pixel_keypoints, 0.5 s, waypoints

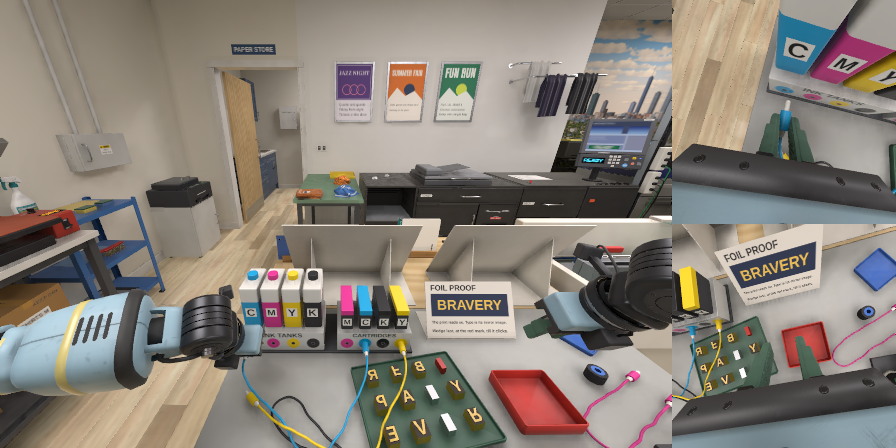R 366 188 423, 0 61 79, 100 0 0, 32. L -200 282 533, -1 61 79, 100 -1 2, 13. Base. Head 0 22. Camera 538, 0 -93 -38

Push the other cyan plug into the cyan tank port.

R766624500691657500720658500 L392680553414696543406697544 E500499
